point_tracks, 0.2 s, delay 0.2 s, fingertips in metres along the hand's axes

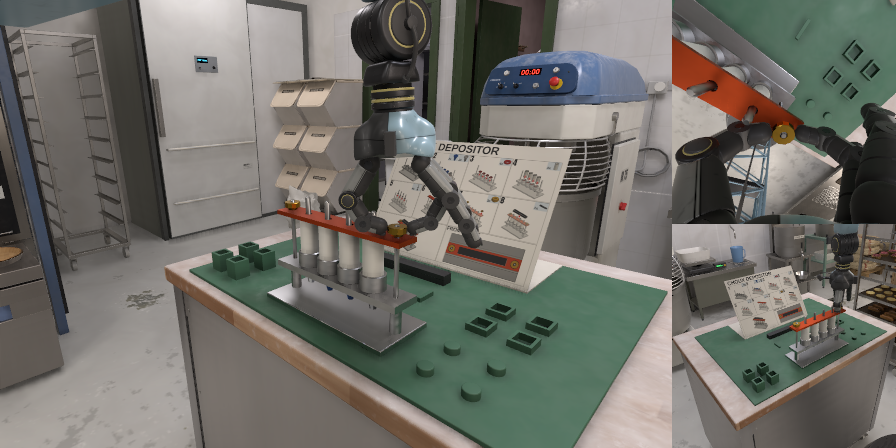R 92 12 626, 8 96 27, 97 -1 -23, 28, tips 0 -27 158, 30 106 171, 0 24 160, -30 105 171. Camera 1277, -2 -96 -28
0: (393.8, 149.9, 0.593)
1: (381.1, 230.9, 0.631)
2: (413.1, 230.7, 0.620)
3 thumb: (0.000, -0.027, 0.158)
4 index: (0.030, 0.106, 0.171)
5 middle: (0.000, 0.024, 0.160)
6 ring: (-0.030, 0.105, 0.171)

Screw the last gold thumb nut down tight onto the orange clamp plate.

0: (394.6, 150.5, 0.588)
1: (382.3, 236.0, 0.610)
2: (409.4, 226.1, 0.643)
3 thumb: (0.000, -0.031, 0.158)
4 index: (0.030, 0.121, 0.160)
5 middle: (0.000, 0.029, 0.159)
6 ring: (-0.030, 0.120, 0.160)
